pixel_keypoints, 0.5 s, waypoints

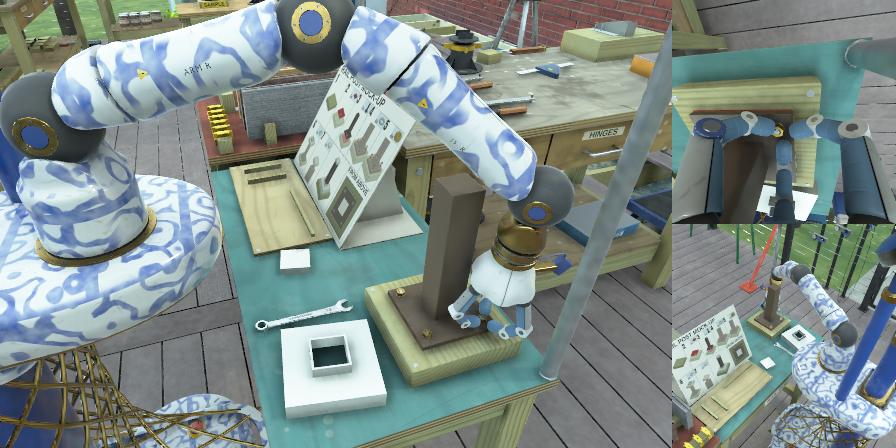R 230 154 709, -5 74 67, -28 63 -72, 18, tips 0 -20 134, 13 8 132, -14 8 132. Base. Camera 1349, -2 -82 -57

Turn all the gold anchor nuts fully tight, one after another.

R667551536641621522641645525t500504498i501500500m499500500 B500500499
